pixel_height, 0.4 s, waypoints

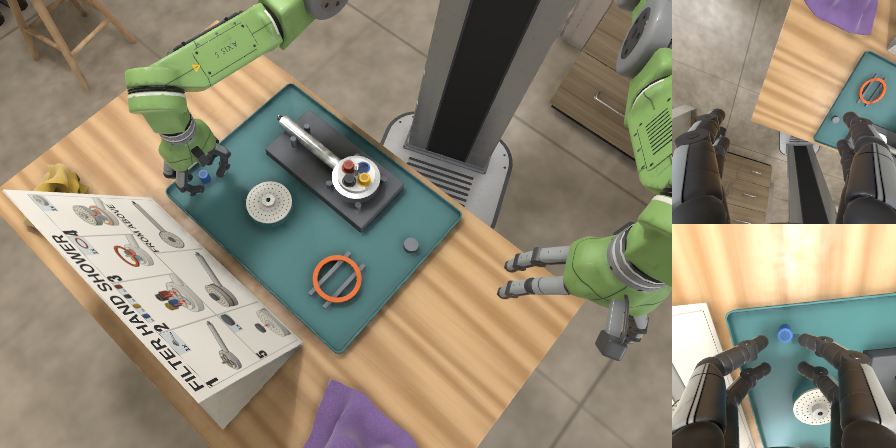R -262 833 450, 1 100 1, 73 -1 68, 33, tips 18 -25 146, 18 24 147, -18 24 147, -18 -24 146. L 278 593 144, 0 100 0, -93 0 37, 126, tips 18 74 147, 18 -74 147, -18 -74 147, -18 74 147. Base. Camera 887, -1 92 38, 100 1 0

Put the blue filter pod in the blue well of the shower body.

R207177036499500501500t500500500i500501500m500500500r500500500 L570299294500500500500 B500500500
